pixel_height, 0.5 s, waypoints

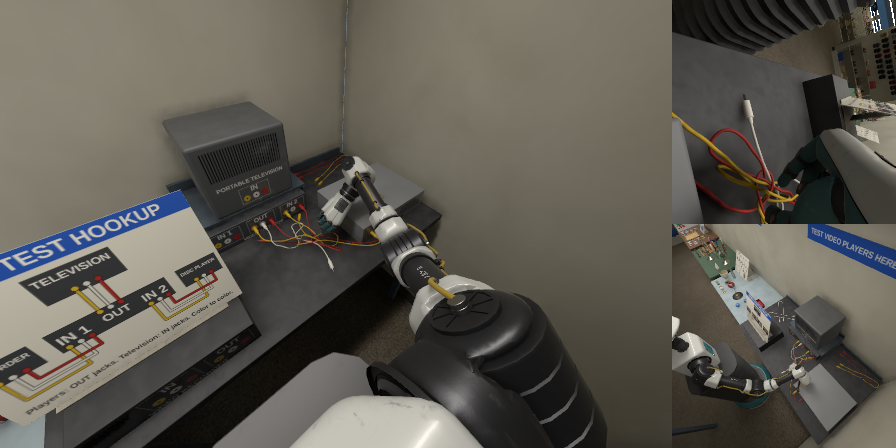R -26 590 540, -46 87 18, -36 0 -93, 10, tips 15 29 124, 15 65 125, 7 43 74, -10 40 66, -21 39 60. Base. Head -38 45. Camera 668, 1 73 69, 100 -1 0

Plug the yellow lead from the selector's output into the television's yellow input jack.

R325231055500496500499t500500500i500500500m500500499r500500500l500500500 B500500500
